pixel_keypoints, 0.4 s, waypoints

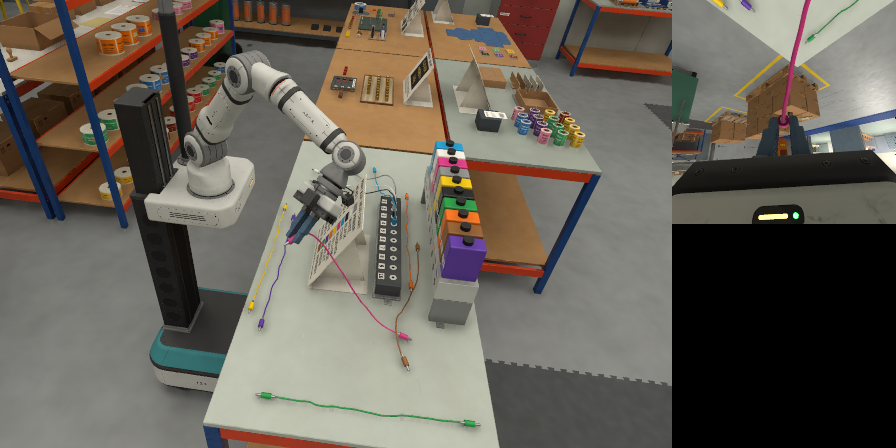R -98 28 1066, -58 82 5, 67 50 -55, 13. Base. Camera 1066, 7 -78 -62

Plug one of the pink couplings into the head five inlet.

R477373410454449402462453413 B500500500
